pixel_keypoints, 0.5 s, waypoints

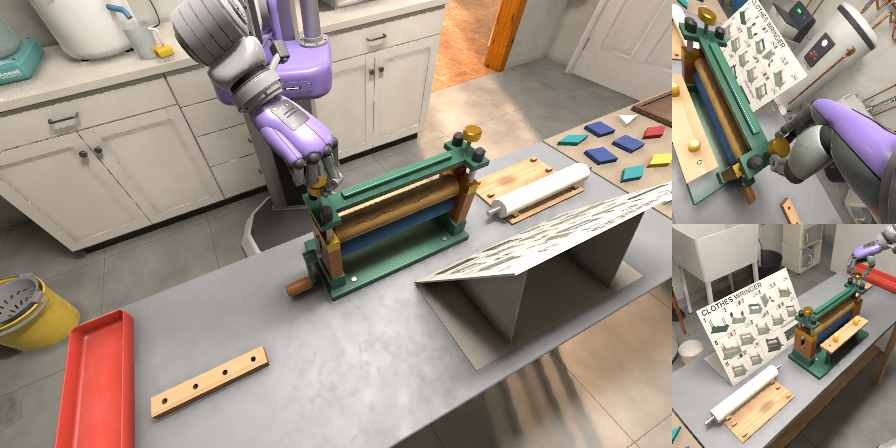R -29 -64 464, 7 65 76, 83 39 -41, 24, tips 15 27 122, 24 66 123, 7 67 123, -8 28 64, -17 31 56. Base. Camera 586, -7 -65 -76

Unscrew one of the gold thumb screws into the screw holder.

R468327495471435484489437511t501520493i498487497m499489496r500500499l501500500 B500500500
